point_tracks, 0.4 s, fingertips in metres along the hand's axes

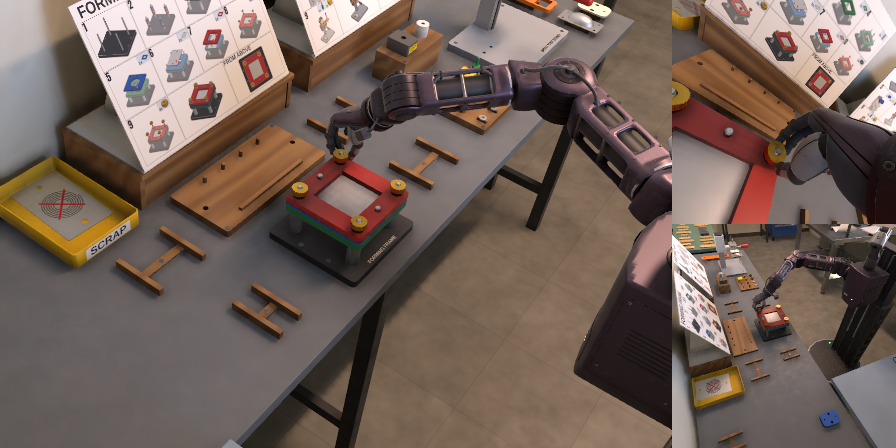R 13 -129 1537, -12 71 69, -69 -56 46, 14, tips 6 26 103, 20 56 105, 5 51 104, -8 33 49, -18 33 44. Base. Camera 1080, 11 -71 -69
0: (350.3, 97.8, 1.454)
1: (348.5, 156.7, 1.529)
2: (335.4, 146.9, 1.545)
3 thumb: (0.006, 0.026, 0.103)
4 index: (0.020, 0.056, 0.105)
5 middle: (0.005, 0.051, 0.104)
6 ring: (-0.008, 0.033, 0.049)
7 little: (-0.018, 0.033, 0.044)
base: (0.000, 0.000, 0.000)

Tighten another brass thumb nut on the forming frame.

0: (348.9, 98.9, 1.449)
1: (342.1, 156.6, 1.525)
2: (339.1, 149.1, 1.540)
3 thumb: (0.013, 0.031, 0.103)
4 index: (0.019, 0.050, 0.104)
5 middle: (0.005, 0.049, 0.104)
6 ring: (-0.008, 0.035, 0.048)
7 little: (-0.018, 0.034, 0.043)
